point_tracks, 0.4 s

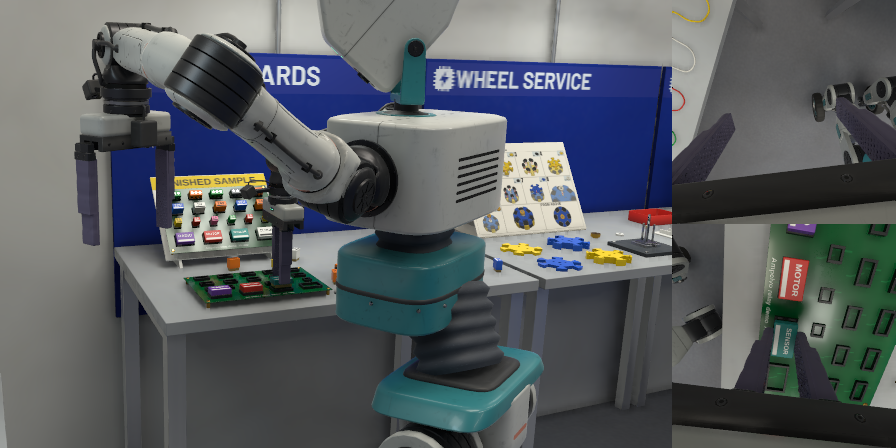R -120 114 1677, -3 97 22, -42 -21 88, 27. L -301 5 1113, -4 97 22, 54 -17 83, 128. Base. Camera 529, 3 -97 -22
0: (281.5, 221.7, 1.650)
1: (284.3, 277.9, 1.656)
2: (276.7, 272.1, 1.697)
10: (126.5, 144.4, 1.086)
11: (165.2, 218.3, 1.174)
12: (87.6, 235.7, 1.051)
base: (0.000, 0.000, 0.000)

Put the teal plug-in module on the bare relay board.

0: (282.0, 225.5, 1.652)
1: (282.6, 279.9, 1.670)
2: (279.4, 277.4, 1.687)
10: (126.6, 144.5, 1.086)
11: (165.3, 218.4, 1.174)
12: (87.6, 235.7, 1.052)
